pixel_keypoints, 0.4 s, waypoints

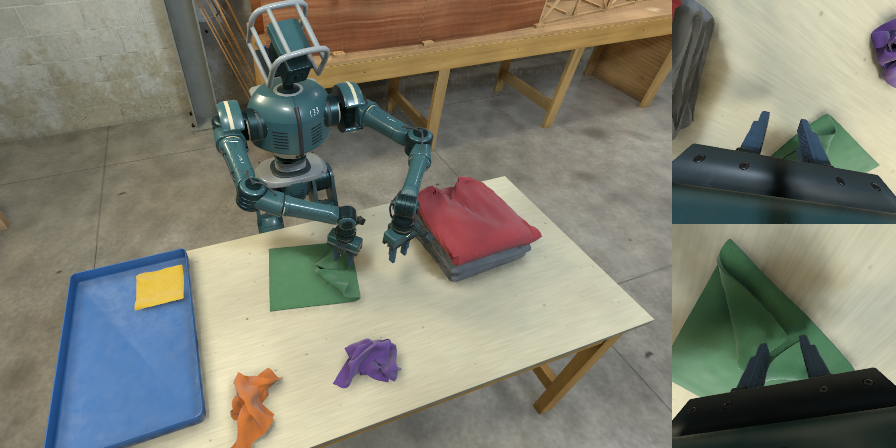R 25 126 1416, -4 70 72, 90 34 -28, 42. L 197 98 1288, 0 72 70, -78 43 -44, 40. Base. Camera 1938, 0 -71 -70

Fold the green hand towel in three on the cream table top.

R508527517498557514514564517 L565505500 B500500500
